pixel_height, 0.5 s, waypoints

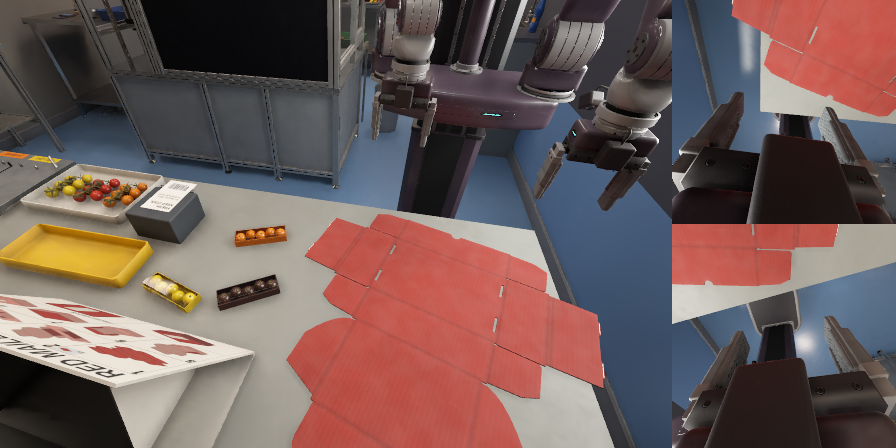R 140 308 622, 0 100 0, -95 0 30, 94. L 413 319 424, 0 100 0, -95 0 30, 94. Base. Camera 527, 0 68 74, 100 0 0

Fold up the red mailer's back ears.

R398135219500500500500 L571194209500500500500 B539592408
